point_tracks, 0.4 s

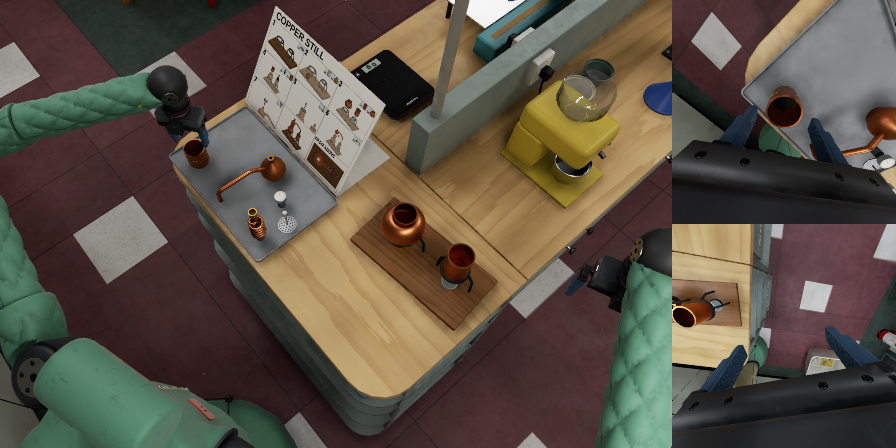R 477 142 983, 1 45 90, 88 42 -22, 110. L -378 -220 1437, 1 45 90, 97 20 -11, 72. Camera 1291, -1 -44 -90
0: (635.5, 278.9, 0.876)
1: (567.8, 286.8, 0.997)
2: (640.2, 319.5, 0.969)
10: (177.2, 109.1, 1.330)
11: (206.2, 141.4, 1.432)
12: (173.0, 135.0, 1.442)

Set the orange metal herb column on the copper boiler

0: (635.4, 278.9, 0.876)
1: (567.8, 286.7, 0.998)
2: (640.2, 319.4, 0.969)
10: (181.6, 118.7, 1.358)
11: (209.8, 149.7, 1.461)
12: (177.1, 143.4, 1.471)
